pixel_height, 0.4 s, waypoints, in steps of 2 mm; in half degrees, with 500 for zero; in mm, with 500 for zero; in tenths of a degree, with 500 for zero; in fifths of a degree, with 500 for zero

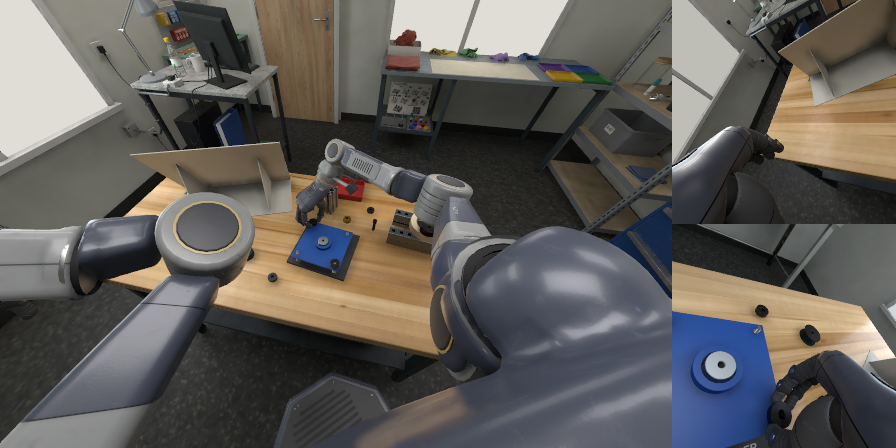R -75 571 494, 1 100 1, -86 1 -52, 20, tips 16 29 124, 25 63 125, 6 64 125, -10 42 56, -22 42 51. L -454 317 163, 0 100 0, 50 0 -86, 96, tips 15 12 123, 21 -106 124, 4 -106 125, -13 -107 122, -28 -104 102. Base. Head -30 50. Camera 1437, 0 76 65, 100 0 0

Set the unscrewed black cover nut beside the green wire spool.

R312220434499426500485t500517495i498492497m499493497r500500500l501500500 L034276560500500500500 B500500500
